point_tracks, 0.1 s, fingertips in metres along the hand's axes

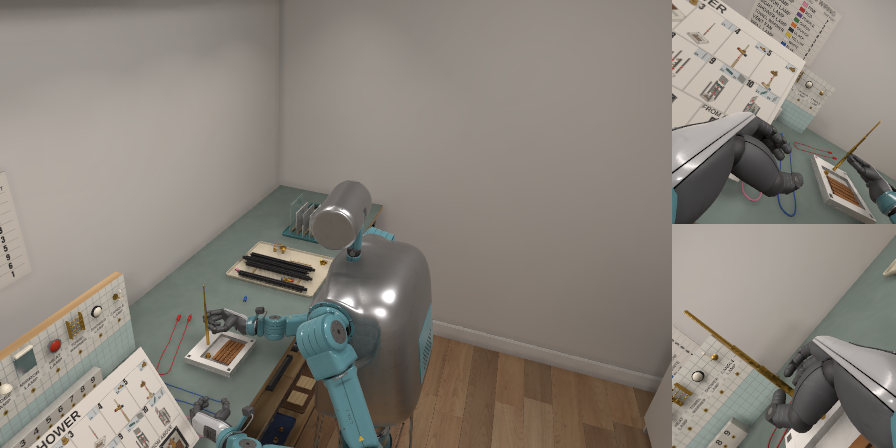R -418 322 1561, -83 20 -53, -56 -36 74, 13, tips 17 27 106, 17 67 108, 6 43 73. L -317 465 1279, -5 -21 98, 100 3 6, 31, tips 15 -23 125, 21 -70 125, 4 -70 125. Base. Camera 1125, 6 -89 -46
0: (238.6, 313.3, 1.624)
1: (205.4, 327.0, 1.549)
2: (201.7, 321.7, 1.573)
3 thumb: (0.017, 0.027, 0.106)
4 index: (0.017, 0.067, 0.108)
5 middle: (0.006, 0.043, 0.073)
10: (203.7, 430.1, 1.162)
11: (223.2, 401.4, 1.281)
12: (203.3, 401.3, 1.278)
13 thumb: (0.015, -0.023, 0.125)
14 index: (0.021, -0.070, 0.125)
15 middle: (0.004, -0.070, 0.125)
base: (0.000, 0.000, 0.000)

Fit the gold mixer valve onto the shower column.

0: (238.6, 313.3, 1.624)
1: (205.6, 327.3, 1.547)
2: (201.4, 321.4, 1.574)
3 thumb: (0.018, 0.025, 0.107)
4 index: (0.017, 0.070, 0.108)
5 middle: (0.006, 0.044, 0.075)
10: (203.7, 430.0, 1.162)
11: (223.2, 401.4, 1.281)
12: (203.3, 401.2, 1.278)
13 thumb: (0.016, -0.023, 0.125)
15 middle: (0.004, -0.069, 0.125)
